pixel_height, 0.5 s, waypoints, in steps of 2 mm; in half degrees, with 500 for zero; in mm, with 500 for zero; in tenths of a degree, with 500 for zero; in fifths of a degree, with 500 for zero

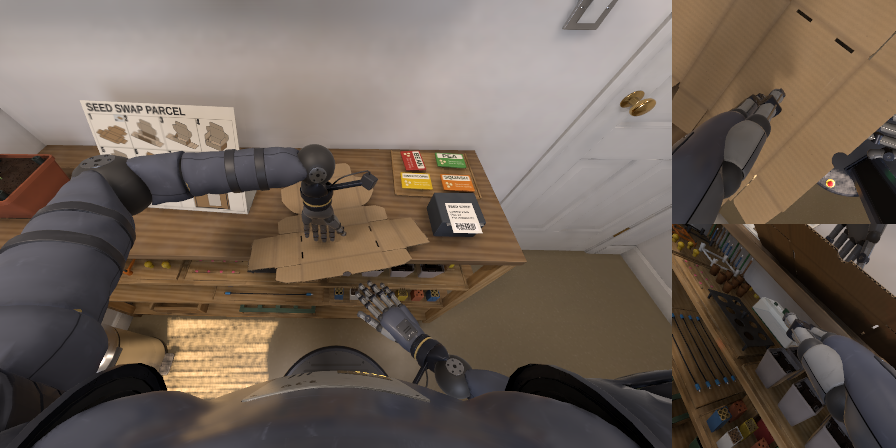R 113 686 145, -25 91 33, -55 -42 73, 27, tips 55 104 74, 26 141 100, 4 151 106, -17 145 97, -40 123 85. L -23 504 251, -1 66 -75, -1 -75 -66, 29, tips 55 -104 74, 27 -143 97, 4 -154 102, -18 -145 98, -40 -123 85. Base. Head 0 56. Camera 1425, 0 83 56, 100 0 0

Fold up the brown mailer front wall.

R377320370500500500501t500500500i500503497m500503496r500500500l500500500 L326259454t500500500i500500499m500500500r500500501l500500500 B500500500
